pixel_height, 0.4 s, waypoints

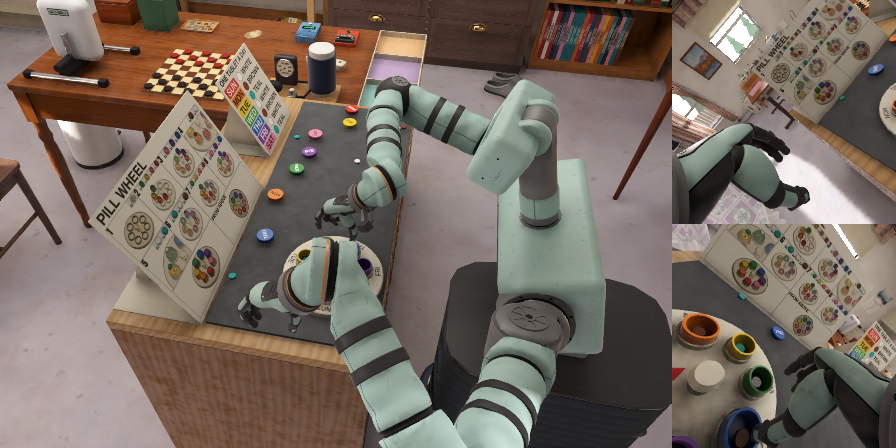R 6 820 774, -1 100 0, -88 -1 48, 48, tips 13 -2 104, 12 81 105, 6 36 62. L -89 671 444, 0 100 0, 96 0 -29, 45, tips 13 -11 105, 18 -69 106, 3 -68 105. Camera 881, 1 72 70, 100 -1 0

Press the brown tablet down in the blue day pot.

R334234053500500500499t500501499i500500500m500500500 L273321209500500500501t500501500i500500500m500500501
